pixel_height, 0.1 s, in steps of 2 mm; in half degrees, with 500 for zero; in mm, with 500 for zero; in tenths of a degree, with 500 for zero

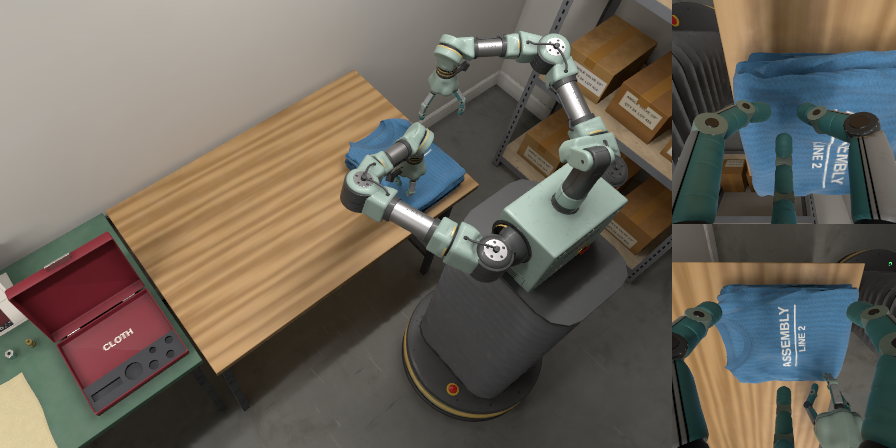R 358 1365 1229, 4 100 4, 15 3 -99, 125, tips 0 -70 147, 61 35 147, -61 35 147. L 260 1510 1018, 0 100 0, -93 0 37, 30, tips 0 23 146, 20 -11 147, -20 -12 147. Base. Camera 2445, 2 87 50, 100 -2 0

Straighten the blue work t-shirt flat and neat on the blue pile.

R438104540500500500499t500501500i500500500m500500500 L406186462500500500501t500500500i500500500m499500500 B500500500
